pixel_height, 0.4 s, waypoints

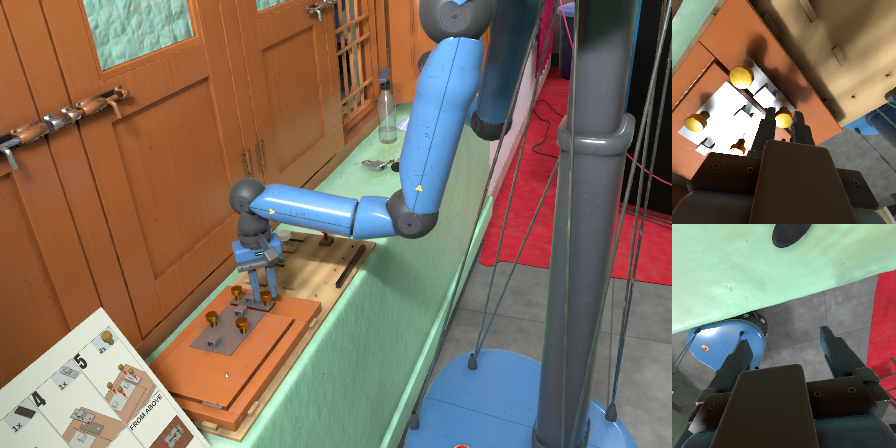R 234 658 1740, 0 100 0, 47 0 88, 94. L -217 716 1069, 0 100 0, 96 0 28, 24. Base. Camera 791, -4 47 88, 100 9 0

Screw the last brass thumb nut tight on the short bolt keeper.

R432137133500500500500 L264290075500605500476 B500500500
